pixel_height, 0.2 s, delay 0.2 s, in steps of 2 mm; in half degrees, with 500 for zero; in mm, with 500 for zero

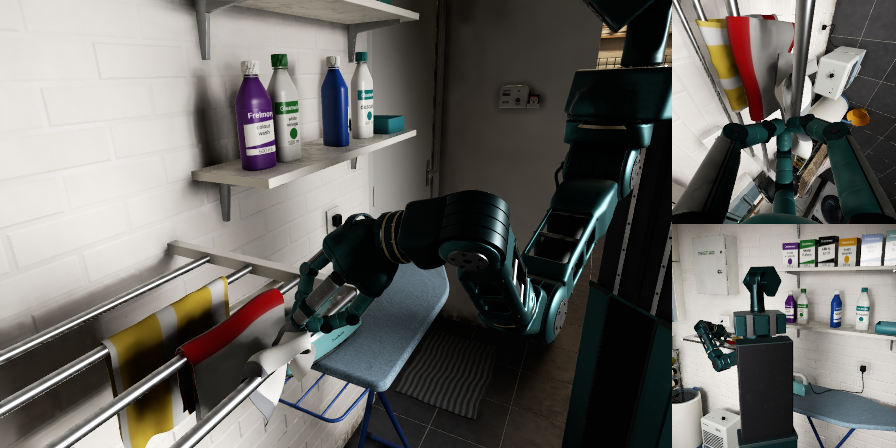R -53 287 472, -67 74 8, 40 46 -79, 2, tips 0 -8 150, 11 6 150, -6 3 150. Camera 1533, -1 33 95, 100 4 0

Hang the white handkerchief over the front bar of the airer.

R320339611500500500498t500505498i493496497m506497496
